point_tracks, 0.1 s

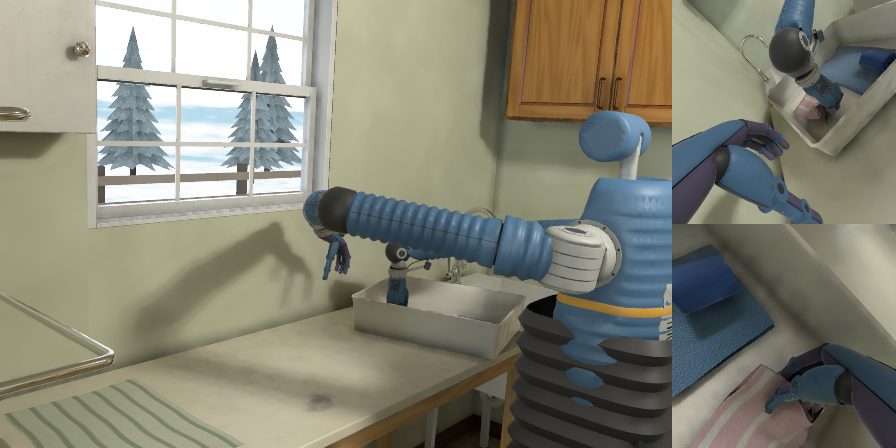R 244 312 2247, 28 71 65, -37 70 -61, 4, tips 15 32 144, 23 51 141, 6 51 141, -10 55 137. L -5 160 2125, -5 99 16, -54 10 -84, 91, tips 15 12 144, 23 -94 142, 6 -94 142, -11 -95 137. Camera 703, 5 -99 -16
0: (397.7, 290.7, 2.170)
1: (406.1, 310.1, 2.255)
2: (404.0, 315.5, 2.240)
3: (0.015, 0.032, 0.144)
4: (0.023, 0.051, 0.141)
5: (0.006, 0.051, 0.141)
6: (-0.010, 0.055, 0.137)
10: (335.2, 235.7, 2.106)
11: (324.0, 274.5, 2.079)
12: (342.3, 268.9, 2.171)
13: (0.015, 0.012, 0.144)
14: (0.023, -0.094, 0.142)
15: (0.006, -0.094, 0.142)
16: (-0.011, -0.095, 0.137)

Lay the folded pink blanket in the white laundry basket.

0: (398.8, 292.4, 2.167)
1: (407.6, 312.4, 2.250)
2: (406.0, 316.9, 2.237)
3: (0.016, 0.040, 0.144)
4: (0.022, 0.047, 0.139)
5: (0.006, 0.047, 0.139)
10: (335.2, 235.7, 2.106)
11: (324.1, 274.5, 2.079)
12: (342.2, 268.9, 2.171)
15: (0.006, -0.095, 0.142)
16: (-0.011, -0.094, 0.137)
